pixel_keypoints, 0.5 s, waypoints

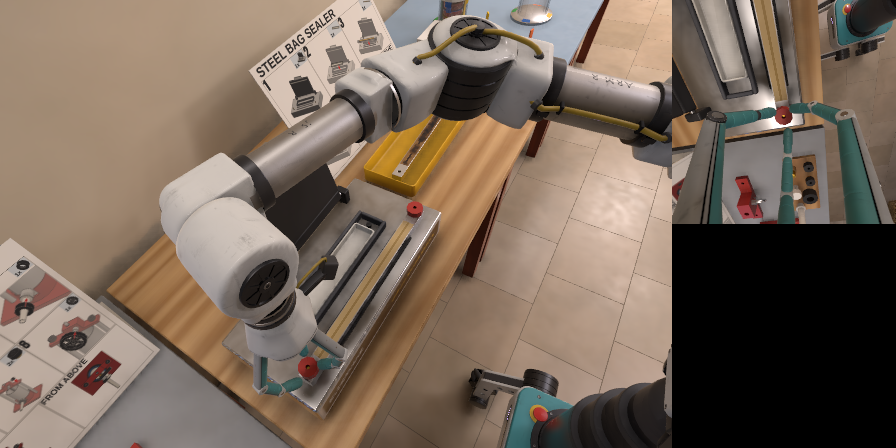R -42 202 557, 13 60 79, 27 75 -61, 31, tips 0 -20 198, 21 4 198, -17 18 199. Base. Camera 1532, -13 -59 -79

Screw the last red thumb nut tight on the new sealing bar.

R519592335465631357538707352t500466501i525522501m471510500 B500500500
